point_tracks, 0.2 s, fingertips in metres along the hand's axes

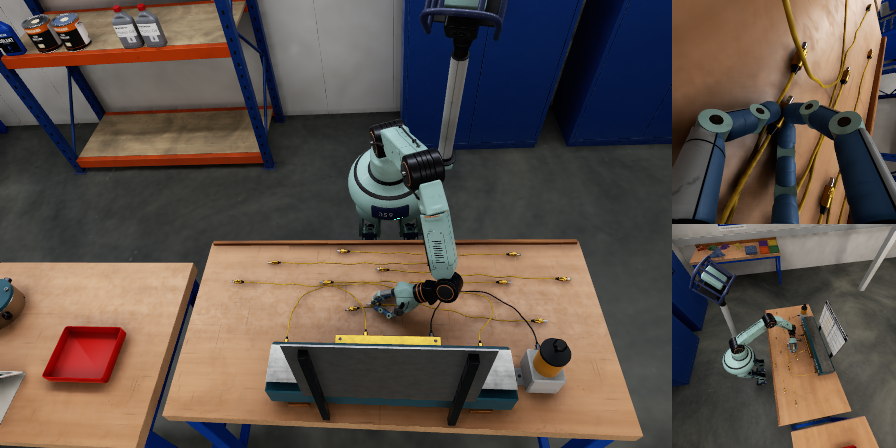R 131 255 1445, -78 29 56, -18 -95 25, 8, tips 0 -12 145, 7 4 145, -11 9 147. Base. Camera 1310, -10 -62 -78
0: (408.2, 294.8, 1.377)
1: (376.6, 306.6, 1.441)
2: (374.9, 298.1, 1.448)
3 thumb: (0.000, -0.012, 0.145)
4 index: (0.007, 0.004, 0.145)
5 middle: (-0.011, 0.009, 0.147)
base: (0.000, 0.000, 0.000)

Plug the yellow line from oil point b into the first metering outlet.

0: (408.1, 295.1, 1.379)
1: (376.4, 305.7, 1.444)
2: (375.1, 299.5, 1.449)
3 thumb: (0.000, -0.010, 0.145)
5 middle: (-0.008, 0.005, 0.145)
